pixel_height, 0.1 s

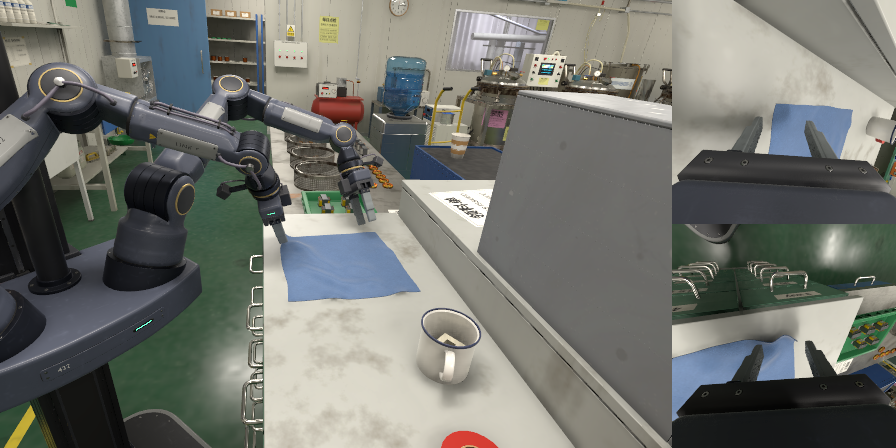R -108 407 810, 19 90 38, -25 -33 91, 60. L 105 415 907, 33 83 -46, 29 -55 -78, 60. Camera 456, 3 43 90, 100 -6 0

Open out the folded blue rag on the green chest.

R278220066489485494501 L364209060505500502500
